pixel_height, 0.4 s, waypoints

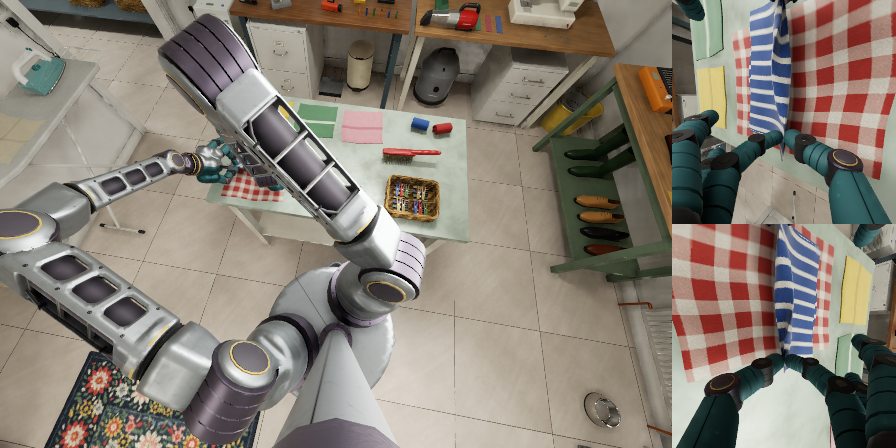R -255 971 642, -8 81 58, 11 -57 81, 0, tips 0 -15 231, 37 124 232, 0 14 234, -37 124 232. L -484 974 670, 23 81 53, -11 56 -82, 0, tips 0 14 231, 37 -121 233, 0 -14 233, -37 -121 233. Camera 1040, 0 93 36, 100 0 0

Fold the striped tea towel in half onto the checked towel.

R280177047498499500500t500525488m500463479 L233173042498501500500t500490496i500498499m500516494r500500500
